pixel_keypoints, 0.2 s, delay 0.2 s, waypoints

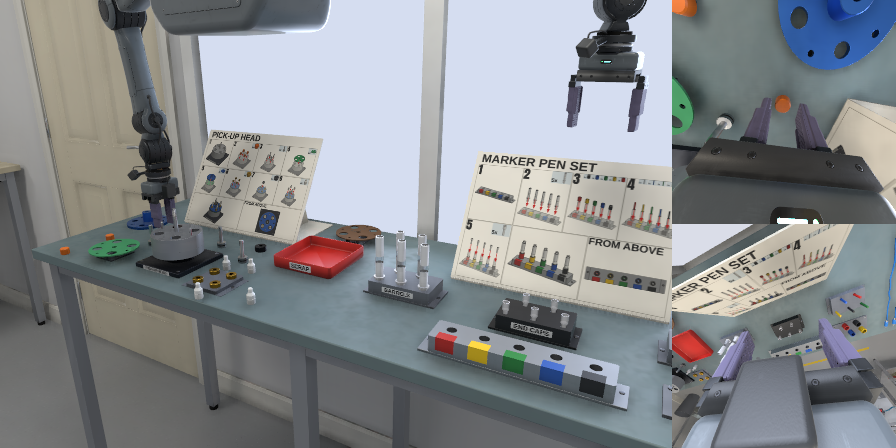R 491 -188 955, 2 95 32, 74 20 -65, 94. L -495 -8 1495, 2 95 32, 52 -29 80, 36. Base. Camera 496, -2 -95 -32

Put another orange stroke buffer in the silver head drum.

R773245501 L324441503337497503322506503 B500500500
